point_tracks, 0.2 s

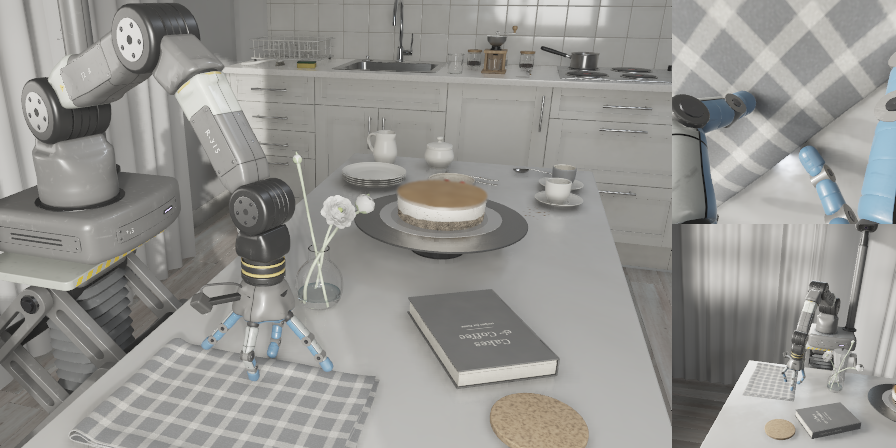R -101 193 862, -2 95 32, 30 -30 91, 48, tips 0 -35 123, 91 0 113, 0 26 122, -93 0 111. Camera 501, 0 -93 -36
0: (262.7, 281.2, 0.824)
1: (253.8, 370.9, 0.831)
2: (273.1, 347.2, 0.893)
3: (0.000, -0.035, 0.123)
4: (0.091, 0.000, 0.113)
5: (0.000, 0.026, 0.122)
6: (-0.093, 0.000, 0.111)

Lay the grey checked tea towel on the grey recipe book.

0: (262.6, 281.2, 0.824)
1: (253.6, 371.0, 0.831)
2: (273.1, 347.2, 0.893)
3: (0.000, -0.034, 0.124)
4: (0.093, 0.000, 0.111)
5: (0.000, 0.031, 0.124)
6: (-0.093, 0.000, 0.112)
